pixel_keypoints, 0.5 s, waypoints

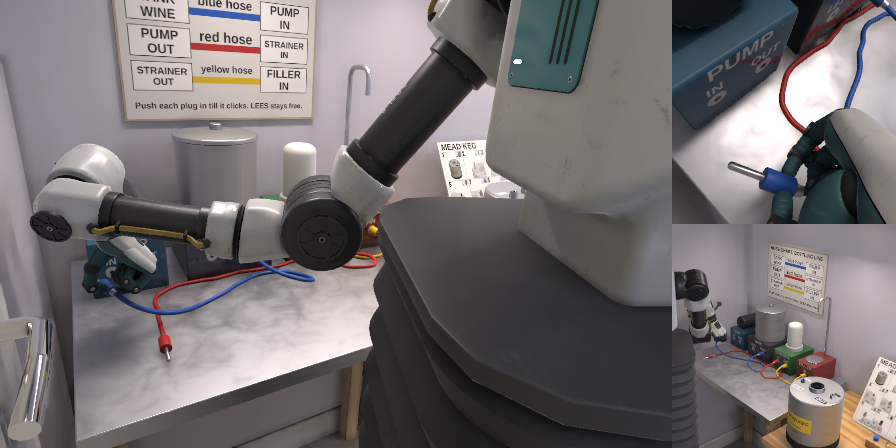R -365 113 693, -47 86 19, 55 12 83, 4, tips 16 33 106, 18 60 108, 7 45 62, -10 43 56, -22 42 50. Base. Camera 433, 6 -93 -35

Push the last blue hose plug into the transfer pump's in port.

R306526514272608538284612525t504516491i504483489m500500500r500499500l501500500 B500500500
